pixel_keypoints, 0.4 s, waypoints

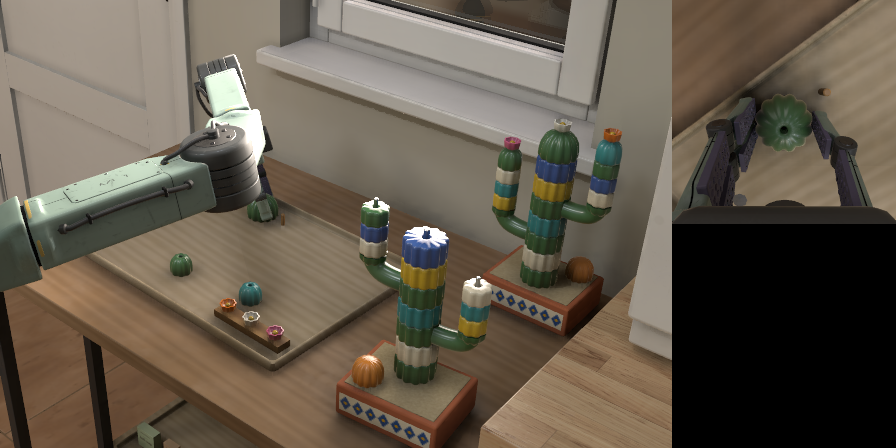R -132 -40 1699, 23 81 54, 22 49 -84, 54. Base. Camera 860, 3 -86 -50

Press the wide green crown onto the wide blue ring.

R411364480427439478433464483
